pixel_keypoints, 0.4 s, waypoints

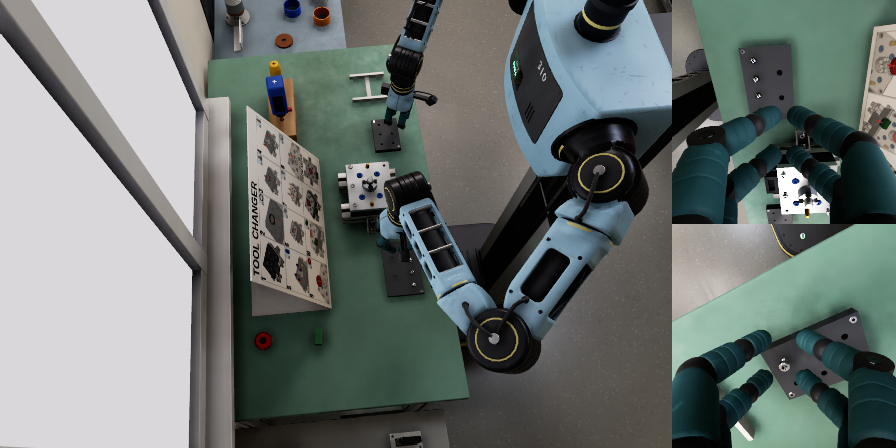R 169 -288 1461, 2 41 91, -34 86 -38, 18, tips 19 -17 131, 19 17 131, -19 17 131, -19 -17 131. L 132 37 1157, 2 42 91, -100 2 2, 3, tips 19 10 131, 19 -10 131, -19 -9 131, -19 10 131. Base. Camera 2106, -2 -41 -91

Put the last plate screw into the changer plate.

R564307514563339514558358512t500500500i500499500m500500500r500500500 L564489500t500500499i500501500m500500500r500500500 B500500500
